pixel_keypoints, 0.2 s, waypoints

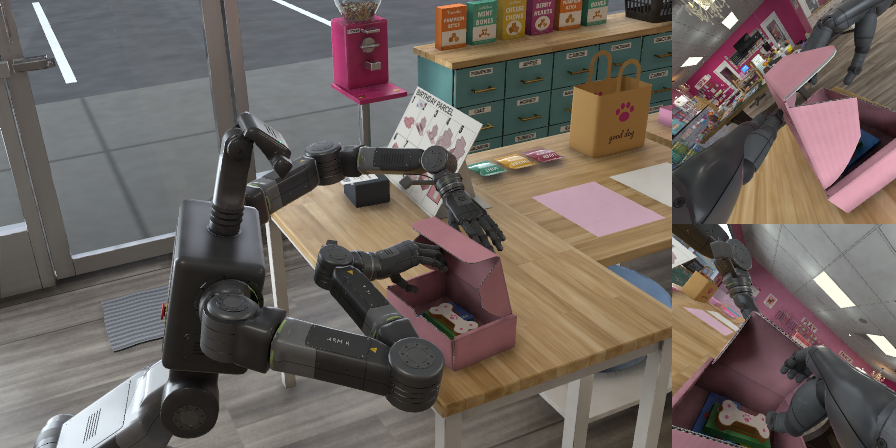R 187 109 1590, 66 54 52, 67 -74 -8, 57, tips 15 11 124, 21 83 125, 4 83 125, -12 83 122, -28 85 109. L 294 64 1726, 14 96 24, -36 -17 92, 27, tips 54 -105 74, 27 -143 96, 4 -150 106, -18 -145 97, -40 -123 85. Base. Camera 1738, -5 -89 -45

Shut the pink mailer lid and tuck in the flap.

R549539502572602502595566503t500501500i500500500m500500500r500500500l500500500 L617471500616544502627551498t502501500i500499499m500499498r500500500l500500500 B500500500
